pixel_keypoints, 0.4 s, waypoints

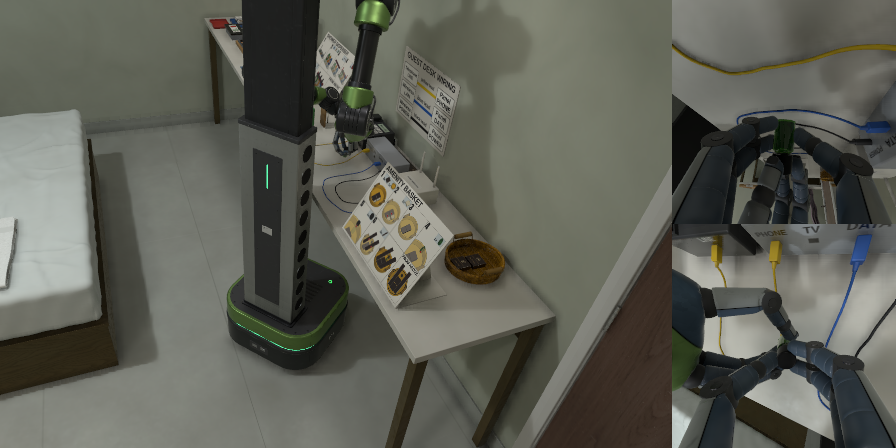R 42 -318 2183, -12 46 88, 54 77 -33, 8, tips 0 -13 144, 12 12 146, -12 12 146. L 39 -305 2214, 1 100 8, 99 -2 15, 14, tips 0 17 144, 12 -14 146, -12 -14 146. Base. Camera 1208, 8 -78 -62

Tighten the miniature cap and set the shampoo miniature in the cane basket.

R513359500508384499510388501t500530482i500474487m500477489 L508349500511392499506392500t500469482i500526488m500525487 B500500501
